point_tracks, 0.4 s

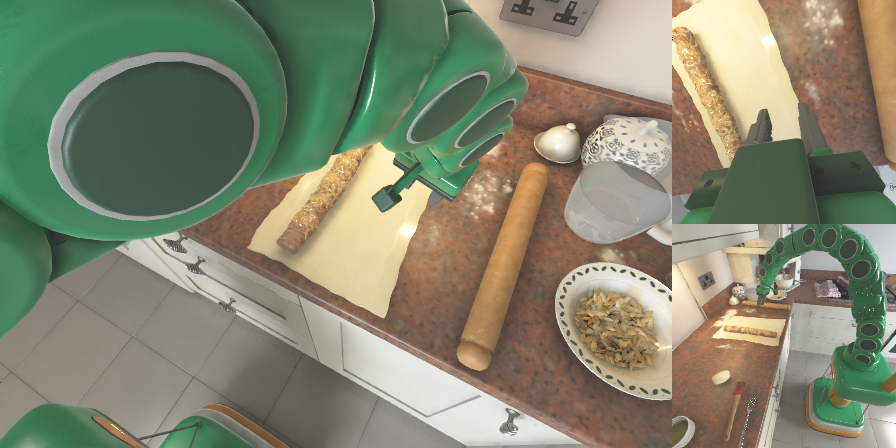R 138 -57 556, 10 23 97, 79 58 -22, 36. Camera 1481, -3 -53 -84
0: (436.4, 154.4, 0.440)
1: (408.3, 176.7, 0.563)
2: (438.6, 196.6, 0.550)

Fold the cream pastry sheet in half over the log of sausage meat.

0: (430.2, 183.7, 0.469)
1: (404.6, 190.5, 0.592)
2: (436.9, 202.9, 0.583)
